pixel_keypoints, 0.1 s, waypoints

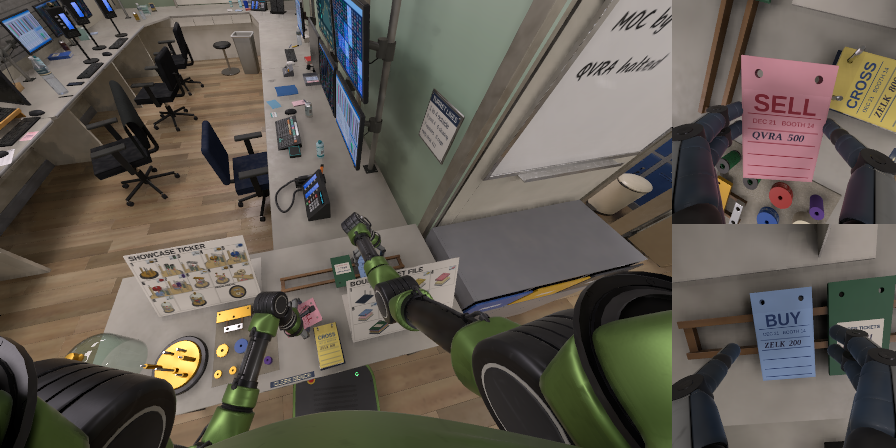R 147 159 1003, 5 75 66, -98 17 -12, 98, tips 0 -58 145, 12 57 147, -12 57 147. L -126 347 840, 12 25 96, 46 84 -28, 82, tips 0 50 145, 12 -49 146, -12 -49 147. Base. Camera 989, 0 -59 -81

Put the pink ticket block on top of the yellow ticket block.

R533523500545548500518555499t500499500i500501500m500501500 L470669450485670464463655445t500476498i500521499m500520499 B500500500
